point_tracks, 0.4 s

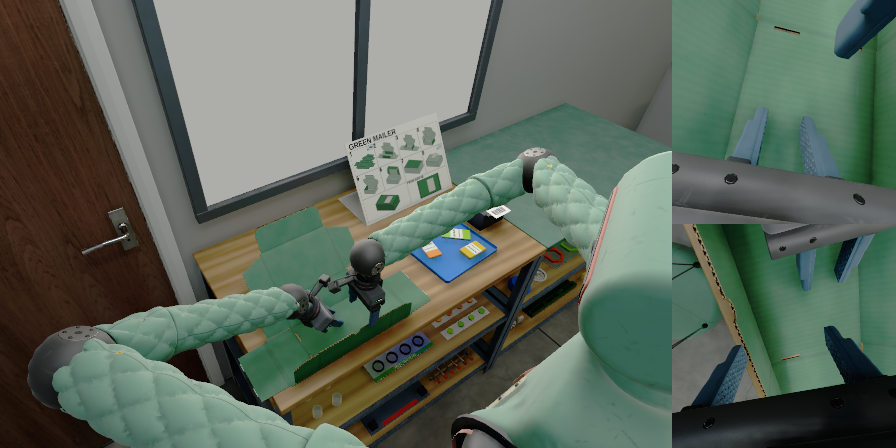R 71 229 1141, -2 73 69, -54 -59 60, 80. L -3 267 1211, 52 36 77, 55 56 -63, 33. Base. Camera 1022, 0 -75 -66
0: (364.7, 280.3, 1.059)
1: (372.8, 322.3, 1.111)
2: (351.1, 295.7, 1.171)
10: (309.9, 308.0, 1.119)
11: (339.0, 323.4, 1.195)
12: (328.8, 310.3, 1.228)
base: (0.000, 0.000, 0.000)

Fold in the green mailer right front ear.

0: (367.1, 279.1, 1.044)
1: (375.3, 321.6, 1.097)
2: (353.3, 294.8, 1.157)
10: (310.7, 309.1, 1.121)
11: (339.6, 324.7, 1.196)
12: (329.4, 311.6, 1.230)
